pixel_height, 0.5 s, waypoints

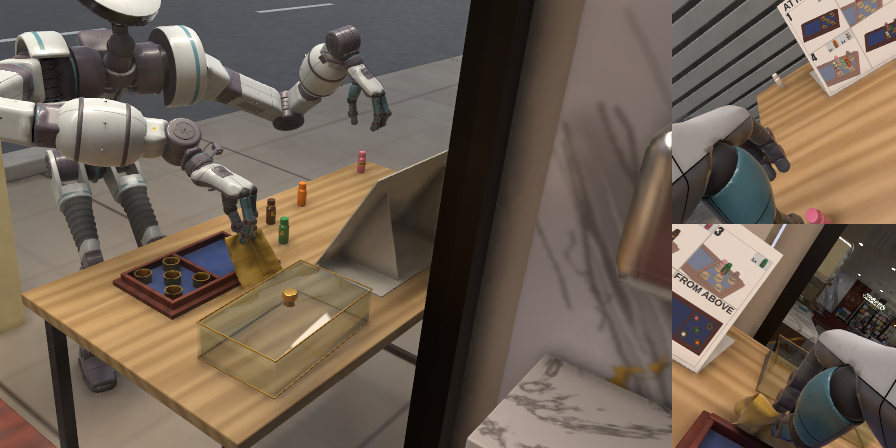R -148 701 1384, 27 94 -21, 74 -34 -58, 0, tips 20 46 154, 29 63 155, 6 61 155. L 135 637 2059, 0 100 0, -82 0 57, 52, tips 21 -22 153, 30 -94 155, 6 -94 154. Camera 803, 3 43 90, 100 -7 0

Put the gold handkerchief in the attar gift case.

R229227098500500501500t503523492i499485494m500494497 L364121166500500500499t500499500i500501500
